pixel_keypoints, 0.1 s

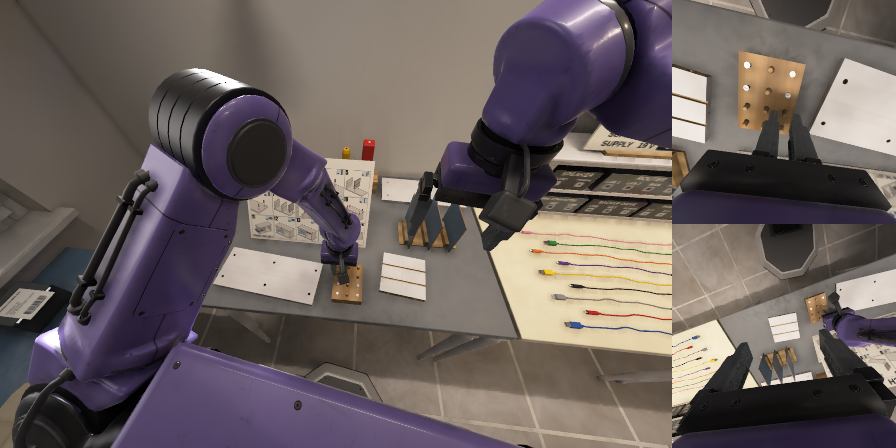R 164 10 320, 0 61 79, -97 -19 15, 94. L 10 137 672, 0 62 79, -100 -8 6, 18. Base. Head 14 52. Camera 689, 0 -61 -79

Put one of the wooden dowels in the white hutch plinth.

R661404499 L503536503
